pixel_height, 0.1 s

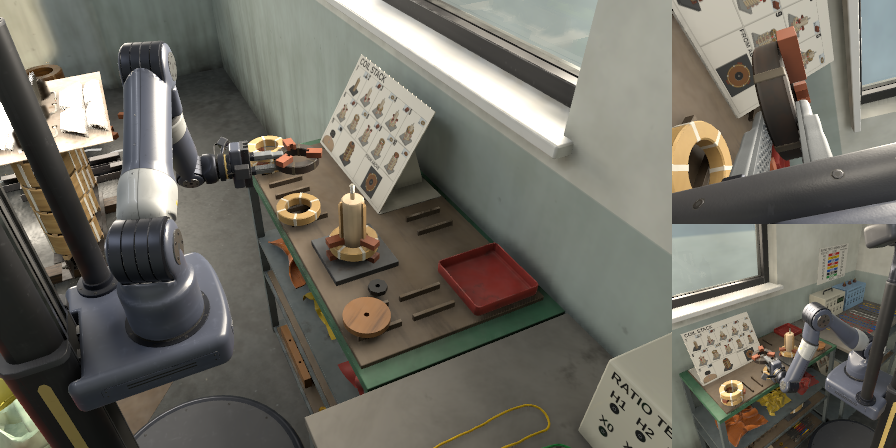R -174 721 1171, 98 2 18, 2 -100 1, 24. Base. Camera 881, -3 62 78, 100 4 0

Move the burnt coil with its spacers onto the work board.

R271165124500486499487
